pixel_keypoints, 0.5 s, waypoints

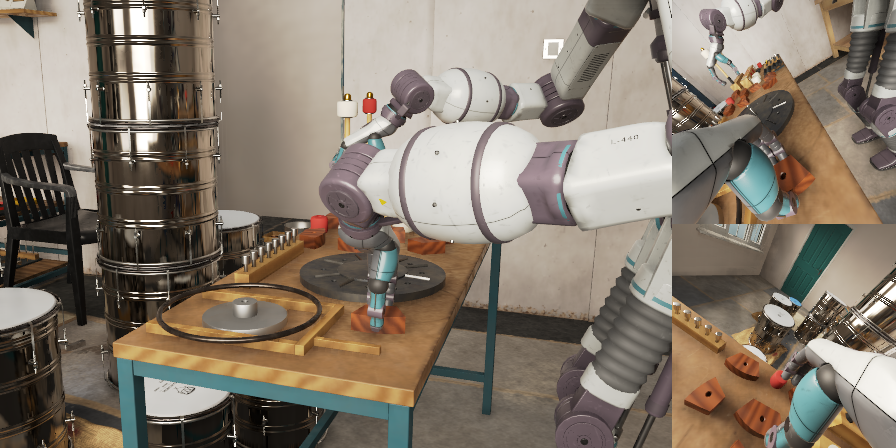R 61 -99 1601, -1 97 22, -96 -7 27, 80, tips 21 8 153, 30 108 155, 6 109 154. L 69 137 1038, -1 97 22, -18 22 -96, 49, tips 22 -23 153, 30 -93 154, 6 -92 155. Camera 390, 1 -98 -22

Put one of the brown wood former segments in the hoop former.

R524365500t500500500i500501500m500499500 L544518500540636508543619492t502478495i500516497m500508497
